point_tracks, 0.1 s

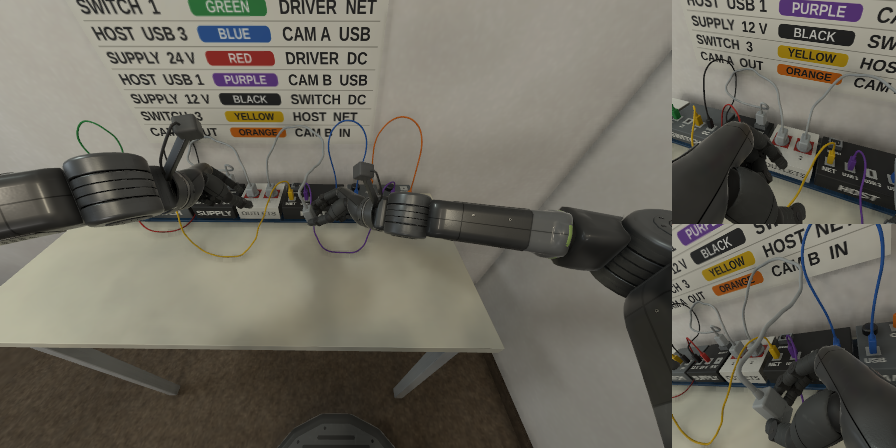R -50 -19 514, -84 38 39, 4 -68 74, 20, tips 15 27 124, 24 62 126, 6 61 125, -10 43 56, -22 41 51. L -197 -59 469, 50 27 82, 57 61 -55, 26, tips 15 -18 124, 15 -75 125, 7 -44 74, -10 -41 66, -21 -39 60. Base. Head 0 35. Camera 467, 0 -71 -70
0: (359.1, 191.8, 0.467)
1: (312.2, 220.4, 0.500)
2: (314.1, 209.2, 0.529)
3: (0.015, 0.027, 0.124)
4: (0.024, 0.062, 0.126)
5: (0.006, 0.061, 0.125)
6: (-0.010, 0.043, 0.056)
7: (-0.022, 0.041, 0.051)
10: (179.0, 167.3, 0.370)
11: (244.4, 200.7, 0.456)
12: (237.1, 188.9, 0.481)
13: (0.015, -0.018, 0.124)
14: (0.015, -0.075, 0.125)
15: (0.007, -0.044, 0.074)
16: (-0.010, -0.041, 0.066)
17: (-0.021, -0.039, 0.060)
base: (0.000, 0.000, 0.000)
head: (0.002, 0.611)

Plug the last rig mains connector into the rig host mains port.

0: (359.1, 191.9, 0.468)
1: (312.6, 218.1, 0.506)
2: (313.7, 211.3, 0.524)
3: (0.016, 0.044, 0.120)
4: (0.023, 0.054, 0.124)
5: (0.006, 0.055, 0.122)
6: (-0.010, 0.042, 0.056)
7: (-0.021, 0.041, 0.051)
10: (184.5, 167.6, 0.379)
11: (249.8, 202.7, 0.451)
12: (245.9, 189.9, 0.481)
13: (0.015, -0.018, 0.125)
15: (0.007, -0.044, 0.073)
